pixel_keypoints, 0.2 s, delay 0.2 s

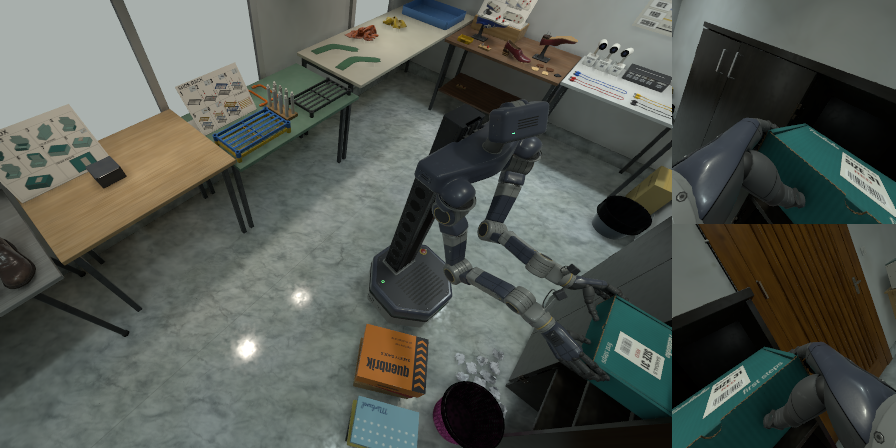R 751 382 906, 91 40 14, -16 62 -77, 95, tips 14 1 126, 18 113 121, 3 108 125, -13 101 121, -28 99 105. L 873 278 994, 37 89 -25, -93 38 -3, 96, tips 14 2 125, 17 -113 121, 3 -109 125, -13 -103 122, -28 -98 106. Base. Camera 1976, 5 -59 -80

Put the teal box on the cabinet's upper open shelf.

R745689480769686478789737487t501501500i504488505m501496501r500500500l500501499 L766595477773657477802640474t501495501i503516506m502505500r500500500l500500500 B500500500
